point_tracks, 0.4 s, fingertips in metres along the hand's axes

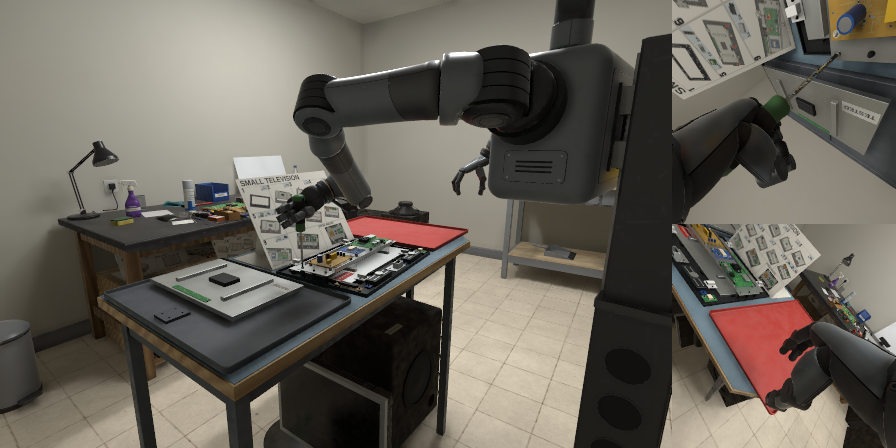R 507 -124 1379, 1 98 22, -98 -4 22, 63, tips 16 7 123, 27 86 125, 6 86 125, -16 86 121. L -138 0 926, -51 41 -76, 73 -26 -63, 0, tips 23 -35 94, 25 -42 68, 6 -41 66, -13 -39 60. Base. Camera 370, -1 -98 -22
0: (470.5, 158.4, 1.353)
1: (479.9, 190.6, 1.370)
2: (457.0, 190.2, 1.388)
3 thumb: (0.016, 0.007, 0.123)
4 index: (0.027, 0.086, 0.125)
5 middle: (0.006, 0.086, 0.125)
6 ring: (-0.016, 0.086, 0.121)
10: (307.4, 205.6, 1.017)
11: (283.3, 222.1, 0.920)
12: (278.3, 224.2, 0.932)
13 thumb: (0.023, -0.035, 0.094)
14 index: (0.025, -0.042, 0.068)
15 middle: (0.006, -0.041, 0.066)
16 ring: (-0.013, -0.039, 0.060)
base: (0.000, 0.000, 0.000)

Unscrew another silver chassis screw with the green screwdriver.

0: (470.3, 158.4, 1.354)
1: (479.6, 190.6, 1.371)
2: (456.9, 190.2, 1.389)
3 thumb: (0.017, 0.008, 0.123)
4 index: (0.027, 0.085, 0.125)
5 middle: (0.006, 0.087, 0.125)
10: (306.8, 206.3, 1.020)
11: (285.3, 222.5, 0.918)
12: (279.9, 224.7, 0.930)
13 thumb: (0.023, -0.036, 0.094)
14 index: (0.024, -0.041, 0.066)
15 middle: (0.006, -0.039, 0.059)
16 ring: (-0.013, -0.034, 0.058)
